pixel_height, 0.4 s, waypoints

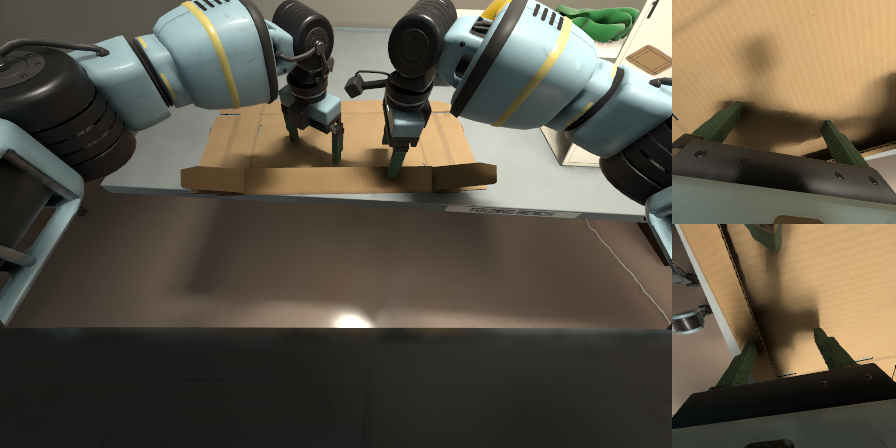R 112 355 370, 0 100 3, -1 -3 100, 80. L -48 375 416, 1 100 1, 82 0 -58, 110. Base. Head 0 60. Camera 390, 0 87 50, 100 0 0

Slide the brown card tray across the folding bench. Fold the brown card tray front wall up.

R391154045503501500499 L314148007499500500501
